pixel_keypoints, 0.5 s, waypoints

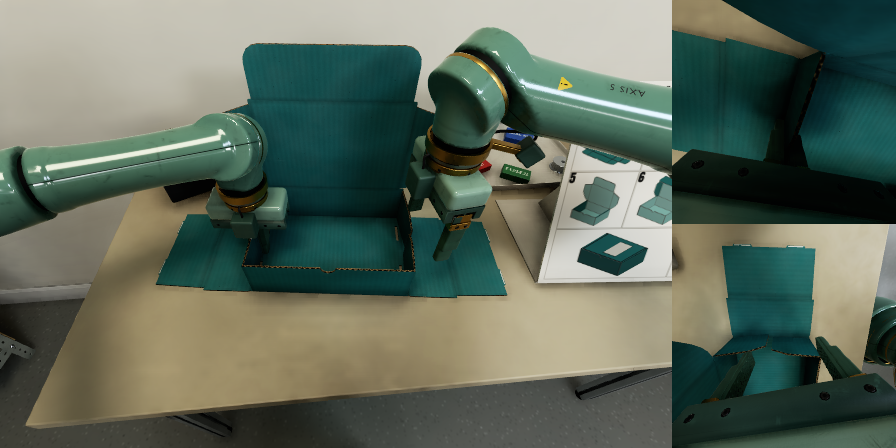R 135 4 452, 0 65 76, 21 74 -64, 85. L -131 38 543, 0 64 77, 100 2 -2, 3. Base. Head 0 50. Camera 455, 0 -64 -77

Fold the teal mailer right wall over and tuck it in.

R638401496585467489638537510 L412468515431538514422537513 B500500500
